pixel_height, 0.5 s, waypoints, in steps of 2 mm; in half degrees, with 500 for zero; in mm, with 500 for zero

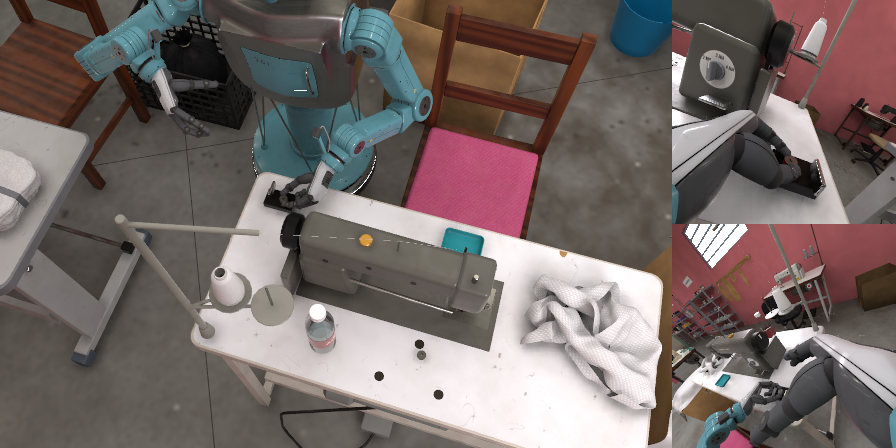R -328 1177 866, 92 40 -4, -13 22 -97, 96, tips 15 -12 123, 21 106 124, 4 106 125. L -168 1415 751, -89 44 -12, -13 0 99, 6, tips 17 -32 124, 16 -62 125, 7 -44 68. Camera 2204, -2 90 43, 100 3 0

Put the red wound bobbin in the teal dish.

R208107513500500500500 L284195400500501500494t499494499i500505499m500500496
